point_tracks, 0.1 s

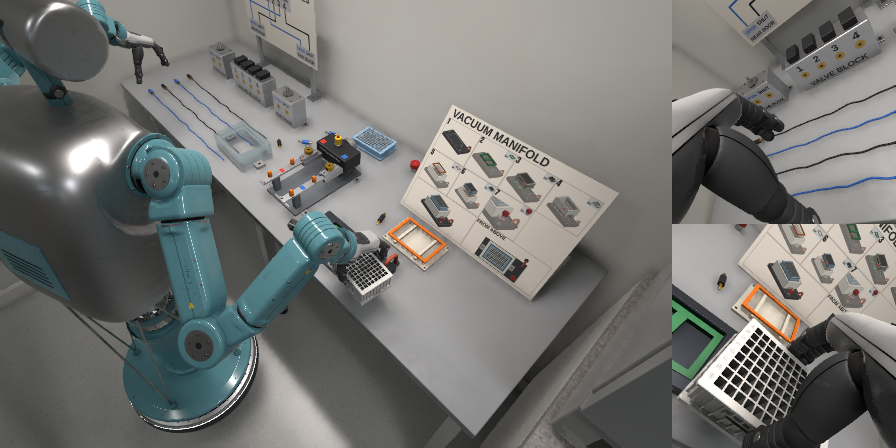R 50 92 853, 1 64 77, 82 -45 36, 76, tips 15 3 125, 21 94 126, 4 94 125. L -571 -476 1222, 1 64 77, -42 70 -58, 96, tips 15 12 123, 21 -106 124, 4 -106 125. Base. Camera 1636, -1 -64 -77
0: (360.2, 230.6, 0.761)
1: (340.1, 276.3, 0.836)
2: (375.4, 254.8, 0.871)
3: (0.015, 0.003, 0.125)
4: (0.021, 0.094, 0.126)
5: (0.004, 0.094, 0.125)
10: (136.2, 30.8, 1.130)
11: (138.2, 79.0, 1.189)
12: (164.0, 61.5, 1.256)
13: (0.015, 0.012, 0.123)
14: (0.021, -0.106, 0.124)
15: (0.004, -0.106, 0.125)
base: (0.000, 0.000, 0.000)

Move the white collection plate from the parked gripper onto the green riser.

0: (359.9, 230.9, 0.760)
1: (342.6, 274.9, 0.837)
2: (372.7, 256.5, 0.867)
3: (0.017, 0.038, 0.121)
4: (0.021, 0.072, 0.126)
5: (0.005, 0.082, 0.124)
10: (135.8, 30.7, 1.129)
11: (137.9, 79.0, 1.188)
12: (163.7, 61.4, 1.255)
base: (0.023, 0.040, 0.065)
